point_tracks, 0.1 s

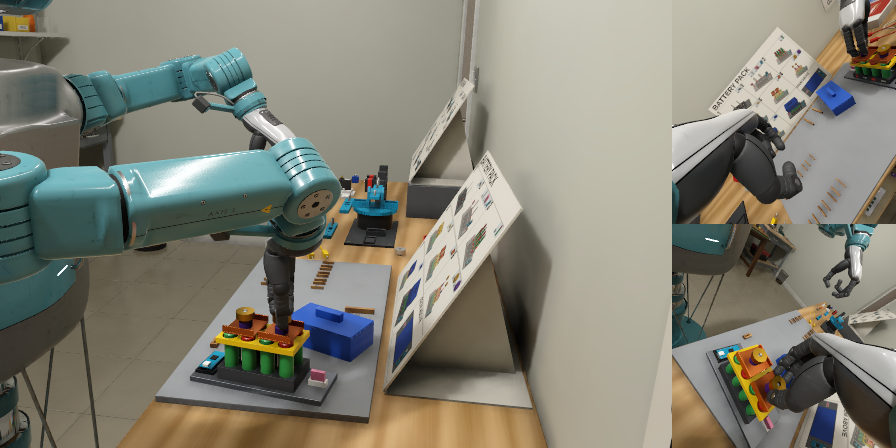R -69 112 772, -3 96 29, -11 -29 95, 21, tips 15 28 125, 24 65 125, 6 64 125. L -108 -67 1079, -3 96 29, -92 -14 37, 12, tips 18 -28 107, 18 -66 108, 6 -44 74. Camera 442, 2 -96 -28
0: (281.3, 220.9, 0.738)
1: (281.2, 317.5, 0.752)
2: (280.5, 303.9, 0.791)
3: (0.015, 0.028, 0.125)
4: (0.024, 0.065, 0.125)
5: (0.006, 0.064, 0.125)
10: (274.6, 118.2, 1.045)
11: (266.9, 184.5, 1.085)
12: (282.5, 186.6, 1.073)
13: (0.018, -0.028, 0.107)
14: (0.018, -0.066, 0.108)
15: (0.006, -0.044, 0.074)

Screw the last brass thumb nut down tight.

0: (280.7, 221.4, 0.739)
1: (279.7, 317.4, 0.754)
2: (282.2, 305.4, 0.790)
4: (0.024, 0.061, 0.125)
5: (0.006, 0.059, 0.125)
10: (274.4, 118.1, 1.045)
11: (266.7, 184.5, 1.085)
12: (282.3, 186.5, 1.073)
14: (0.018, -0.065, 0.108)
